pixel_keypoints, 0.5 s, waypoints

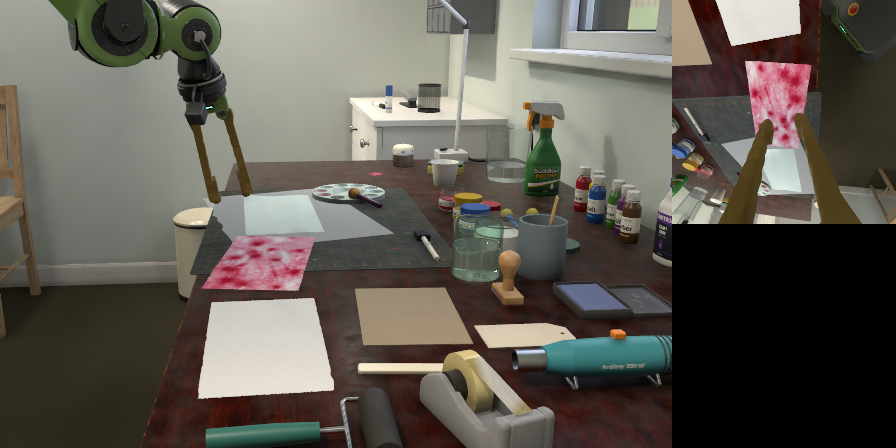R -167 -55 1095, 15 84 53, -97 24 -11, 33. Camera 386, 0 -96 -27

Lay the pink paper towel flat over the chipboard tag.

R408410450432506463402505471
